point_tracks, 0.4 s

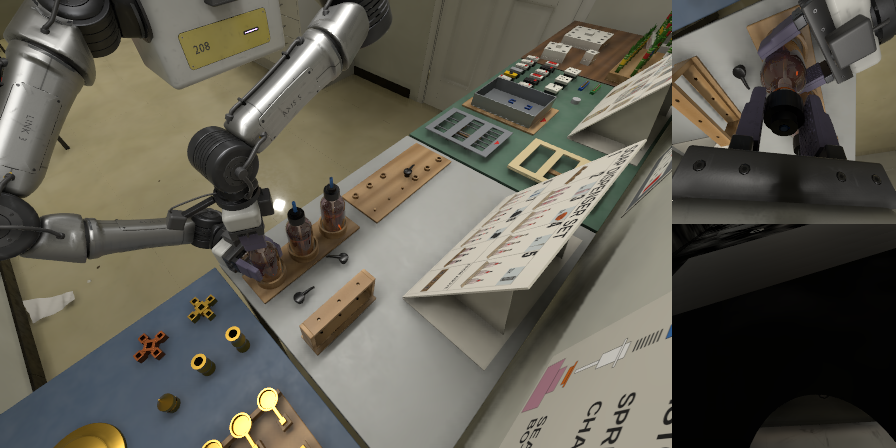R -146 77 636, 85 39 -35, 52 -68 52, 56. L -151 19 562, 4 63 78, -24 -75 62, 34. Base. Camera 608, -3 -63 -78
0: (223.1, 236.7, 0.679)
1: (252.6, 274.0, 0.616)
2: (276.2, 246.9, 0.656)
10: (233.9, 186.0, 0.469)
11: (252.0, 222.0, 0.579)
12: (254.2, 244.9, 0.545)
base: (0.000, 0.000, 0.000)

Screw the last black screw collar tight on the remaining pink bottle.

0: (223.2, 236.7, 0.679)
1: (254.3, 272.2, 0.620)
2: (274.8, 248.5, 0.654)
10: (236.8, 190.7, 0.478)
11: (254.3, 227.2, 0.585)
12: (256.1, 245.8, 0.557)
